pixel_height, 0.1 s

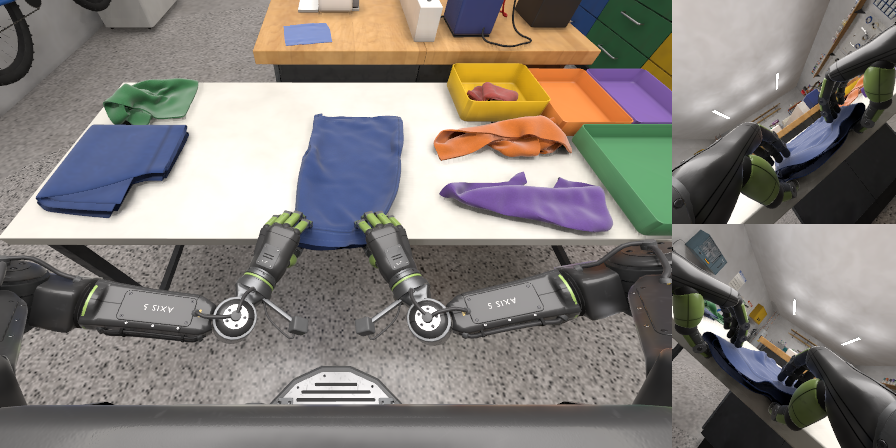R 58 513 329, -28 65 71, -24 -76 60, 32, tips 15 23 125, 21 70 126, 4 70 126, -13 71 122, -28 72 109. L -69 515 330, 29 64 71, -24 77 -60, 33, tips 15 -22 124, 21 -70 125, 4 -70 125, -12 -70 122, -28 -72 109. Base. Head 0 55. Camera 536, 0 82 57, 100 0 0

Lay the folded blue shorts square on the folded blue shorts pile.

R363236025501500500490t500505500i500494500m500494500r500493500l500495500 L302235024500500500487t500490500i500505500m500505500r500505500l500505500 B500500500
